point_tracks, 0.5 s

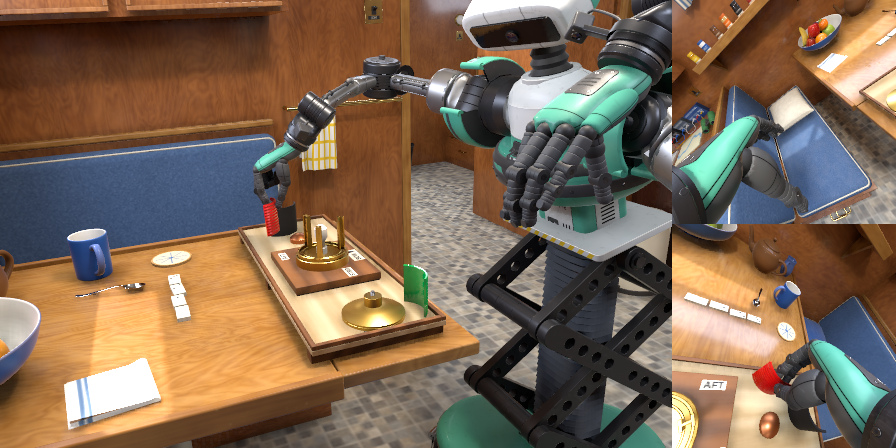R -136 -46 1199, 5 95 32, -99 2 10, 0, tips 15 38 124, 24 53 125, 7 53 126, -9 40 58, -21 39 53. L 231 -23 565, 5 95 32, 94 -16 31, 96, tips 15 12 123, 21 -106 124, 4 -106 125, -13 -107 122, -28 -104 102. Base. Camera 471, -5 -95 -32
0: (268.1, 147.8, 1.160)
1: (277.5, 202.1, 1.198)
2: (268.4, 202.3, 1.200)
3: (0.015, 0.038, 0.124)
4: (0.024, 0.053, 0.125)
5: (0.007, 0.053, 0.126)
6: (-0.009, 0.040, 0.058)
7: (-0.021, 0.039, 0.053)
10: (568.5, 80.7, 0.527)
11: (602.7, 192.6, 0.584)
12: (511.6, 208.8, 0.547)
13: (0.015, 0.012, 0.123)
14: (0.021, -0.106, 0.124)
15: (0.004, -0.106, 0.125)
16: (-0.013, -0.107, 0.122)
17: (-0.028, -0.104, 0.102)
base: (0.000, 0.000, 0.000)

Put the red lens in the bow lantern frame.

0: (273.6, 138.7, 1.146)
1: (283.0, 193.8, 1.184)
2: (273.5, 194.5, 1.183)
3: (0.017, 0.054, 0.118)
4: (0.022, 0.044, 0.122)
5: (0.006, 0.044, 0.121)
6: (-0.010, 0.041, 0.057)
7: (-0.021, 0.040, 0.051)
10: (568.7, 80.7, 0.527)
11: (602.7, 192.6, 0.584)
12: (511.7, 208.7, 0.547)
